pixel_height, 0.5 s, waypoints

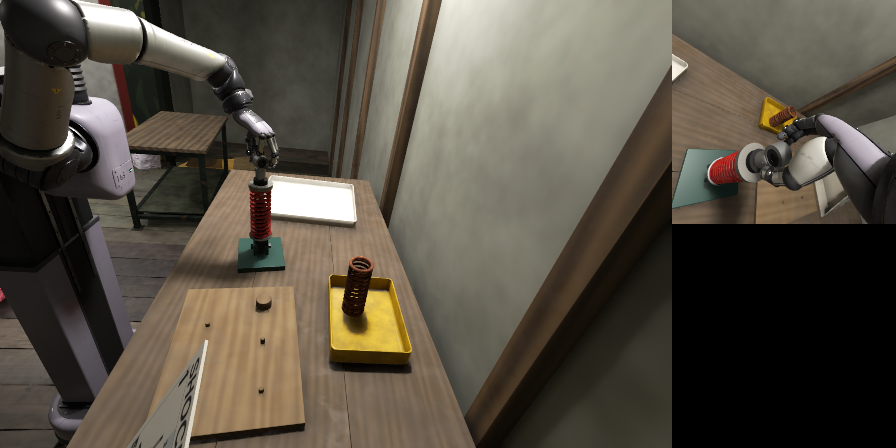R -146 262 710, -1 100 0, 90 0 -44, 40, tips 12 14 104, 20 68 105, 5 66 105, -8 34 50. Base. Camera 539, 6 50 86, 99 -12 0

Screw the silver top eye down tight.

R260160277500355500508t501496500i500502500m500503500r500499505 B500500500
